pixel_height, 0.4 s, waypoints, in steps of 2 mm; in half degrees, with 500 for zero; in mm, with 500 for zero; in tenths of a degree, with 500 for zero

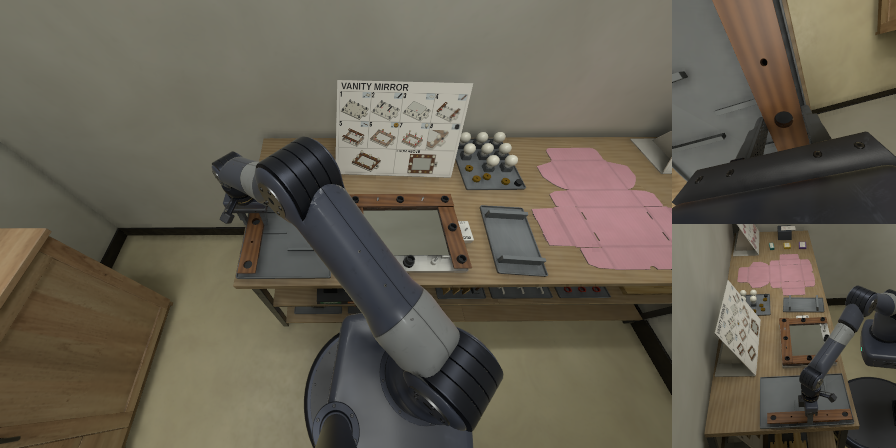R -250 684 440, 0 100 0, -100 0 -1, 50. Base. Camera 1515, 0 85 53, 100 0 0

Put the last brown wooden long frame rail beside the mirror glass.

R266213445501519500490 B500500500
